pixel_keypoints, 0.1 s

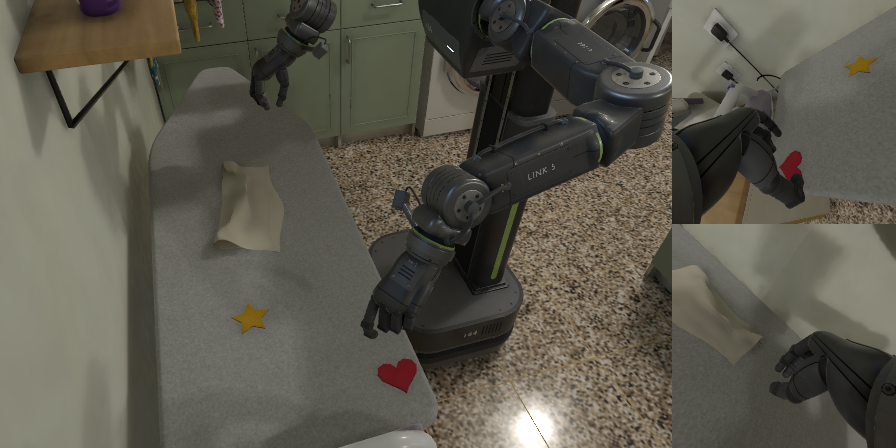R -131 -251 1090, 1 73 68, -96 19 -19, 14, tips 12 26 105, 18 52 105, 4 53 105, -11 53 102, -23 54 92. L 76 135 741, 1 72 69, 69 -51 52, 38, tips 13 -5 96, 13 -74 97, 5 -37 63, -9 -34 56, -18 -33 50. Camera 1563, -1 -73 -69

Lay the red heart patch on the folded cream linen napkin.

R430236500445317501427320499t500499500i500500500l500500500 L586589469588651476563696468t500500500i500500500m500500499r500500500l500500500
